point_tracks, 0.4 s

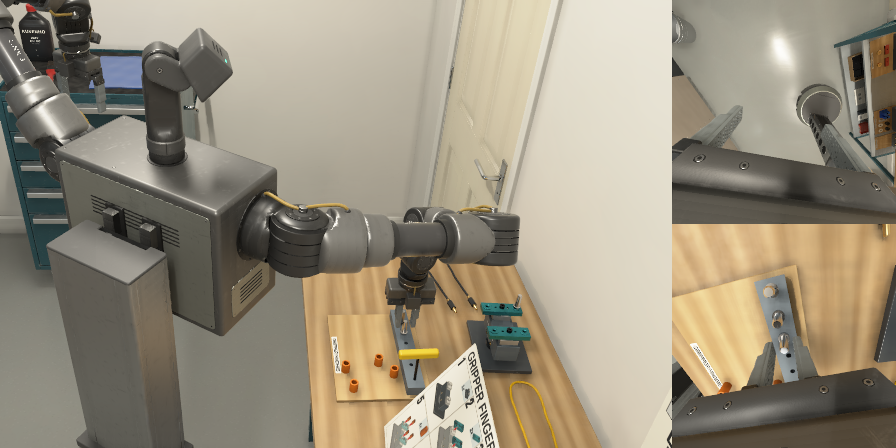R 168 236 1661, -6 82 57, 99 0 11, 26. L -623 -304 1691, -6 82 57, 87 32 -37, 110. Base. Camera 1201, 6 -82 -57
0: (410.6, 282.2, 1.592)
1: (395.2, 320.6, 1.658)
2: (413.7, 320.3, 1.663)
10: (74.9, 53.0, 1.623)
11: (102.0, 106.6, 1.667)
12: (63.1, 93.1, 1.715)
base: (0.000, 0.000, 0.000)

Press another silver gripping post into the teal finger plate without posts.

0: (409.9, 288.4, 1.602)
1: (394.4, 326.2, 1.668)
2: (412.8, 325.9, 1.673)
10: (74.8, 53.0, 1.622)
11: (101.9, 106.6, 1.666)
12: (63.0, 93.1, 1.714)
